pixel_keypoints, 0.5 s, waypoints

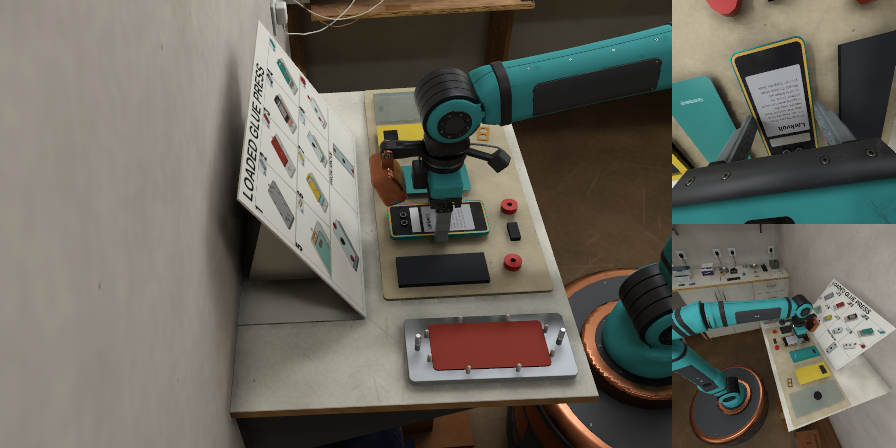R 168 -13 1110, 5 68 73, 3 73 -69, 75. Camera 832, -5 -69 -73

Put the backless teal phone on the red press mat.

R606384481597442481605499483
